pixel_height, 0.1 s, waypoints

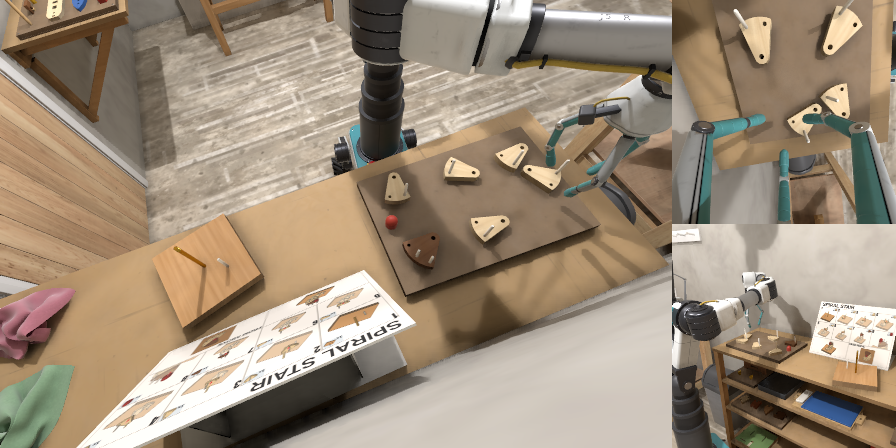R 393 518 329, 0 100 0, 36 0 93, 65, tips 0 -39 200, 34 19 200, -34 19 200. Base. Camera 621, -9 90 43, 100 10 0

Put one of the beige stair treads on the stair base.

R568162103500409500501t500500500i500500500m500500500 B500500500
